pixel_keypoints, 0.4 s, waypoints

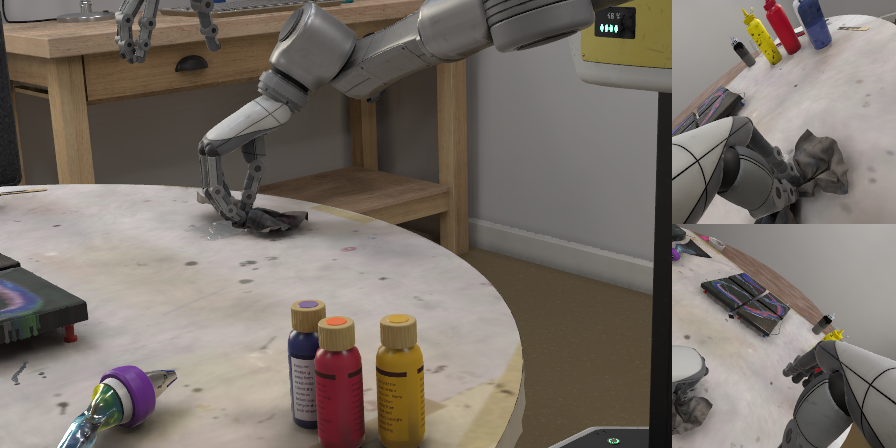R -211 -235 1440, 5 96 26, -78 20 -59, 104, tips 9 -10 133, 25 112 135, 7 113 135, -11 113 131. L -125 -18 1369, 4 96 26, 96 -12 27, 0, tips 17 -42 134, 27 -55 136, 5 -53 136, -11 -52 131. Camera 357, -5 -96 -26

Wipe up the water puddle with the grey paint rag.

R333118500381228500300243500 L412337500427476500409479499t503473488i495517493m500509495r500500500
